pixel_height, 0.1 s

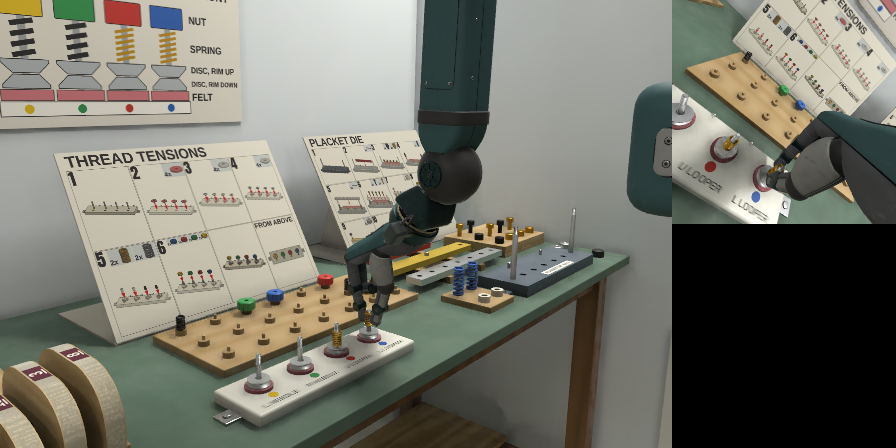R 45 287 787, -1 100 2, -67 -2 74, 1, tips 15 35 124, 16 57 126, 6 44 66. Camera 341, 0 20 98, 100 0 0

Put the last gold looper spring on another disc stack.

R368315050500500500499t501506498i501494498m500500500
